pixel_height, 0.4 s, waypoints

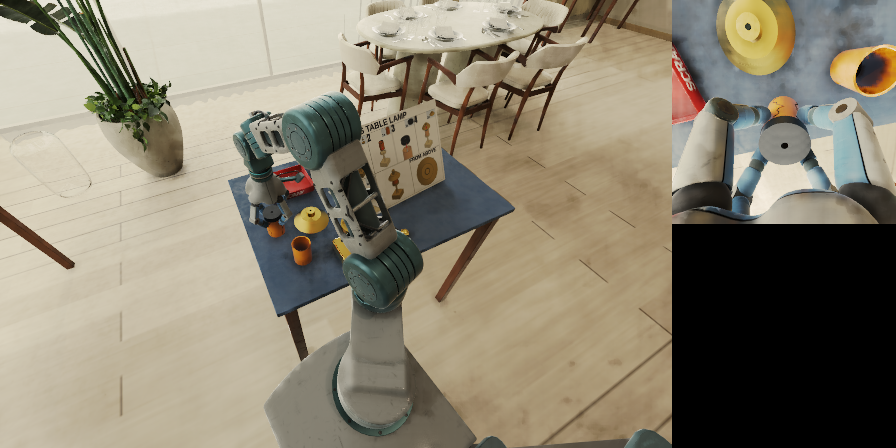R -193 648 575, 1 100 0, -54 0 -84, 50, tips 0 -35 156, 35 0 157, 0 34 157, -34 0 157. Base. Camera 744, 0 77 64, 100 0 0

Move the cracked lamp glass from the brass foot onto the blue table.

R272217083501500501485t500511496i482500493m500482493r517500494 B500500500
